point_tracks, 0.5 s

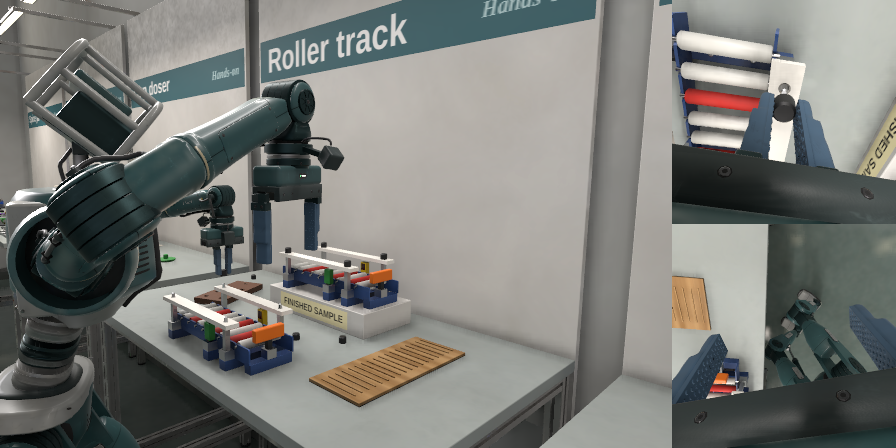R -69 36 715, -1 99 13, -48 11 -87, 110. L -319 130 1374, 0 99 13, 78 -8 63, 19. Base. Camera 468, 1 -99 -13
0: (287.7, 165.2, 0.700)
1: (311.6, 241.0, 0.771)
2: (261.0, 254.6, 0.659)
10: (221.1, 226.9, 1.359)
11: (228.6, 268.0, 1.386)
12: (216.0, 269.9, 1.362)
base: (0.000, 0.000, 0.000)

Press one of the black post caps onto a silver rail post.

0: (287.7, 165.1, 0.700)
1: (311.5, 241.0, 0.771)
2: (261.0, 254.6, 0.659)
10: (221.3, 234.1, 1.361)
11: (225.8, 275.4, 1.383)
12: (219.2, 276.5, 1.370)
